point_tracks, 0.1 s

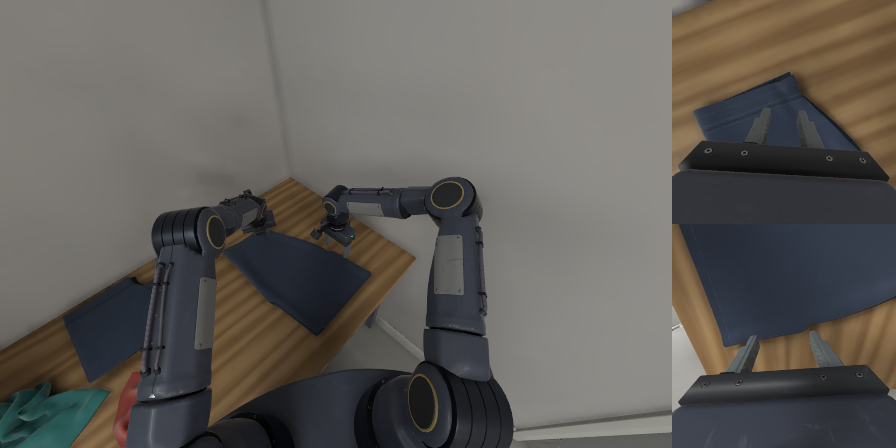R 5 83 883, 0 67 74, -75 -50 45, 70. L -281 24 956, -15 33 93, 94 -24 24, 37. Base. Head -12 48. Camera 1601, 0 -67 -75
0: (336.6, 223.8, 0.793)
1: (346.4, 253.9, 0.862)
2: (327.0, 240.0, 0.903)
10: (255.9, 218.2, 0.844)
11: (267.9, 227.5, 0.962)
12: (252.7, 231.3, 0.949)
base: (0.000, 0.000, 0.000)
head: (-0.210, 0.838)

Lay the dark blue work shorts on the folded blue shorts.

0: (334.3, 223.4, 0.796)
1: (344.3, 253.5, 0.865)
2: (325.1, 239.6, 0.905)
10: (252.0, 222.9, 0.815)
11: (267.3, 234.2, 0.930)
12: (250.5, 236.6, 0.921)
head: (-0.211, 0.840)
